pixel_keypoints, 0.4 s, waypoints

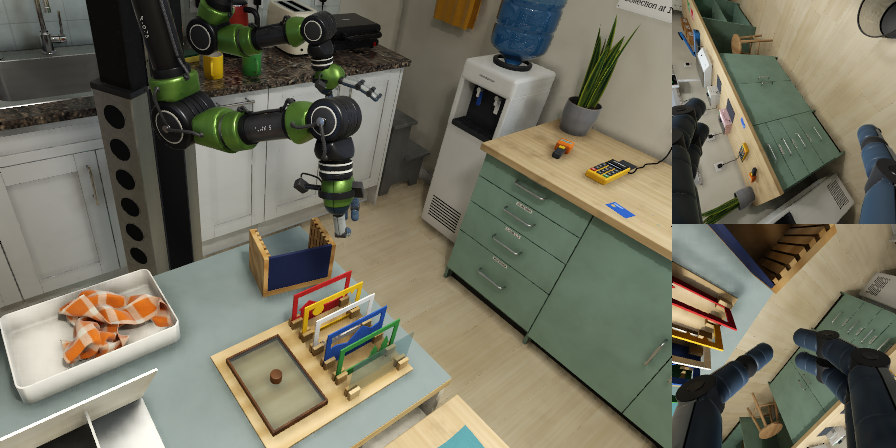R 24 -3 963, 17 52 84, 16 -85 49, 18, tips 0 -18 145, 12 17 146, -12 17 146. L 56 -310 1310, 65 73 18, -65 43 62, 126, tips 0 75 145, 12 -74 147, -12 -74 147. Base. Camera 779, 12 -79 -60

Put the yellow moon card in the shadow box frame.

R504474474505552457503526469t500500500i500500500m500500500 L491279500502353500538307500i500500500m500500500 B500500500
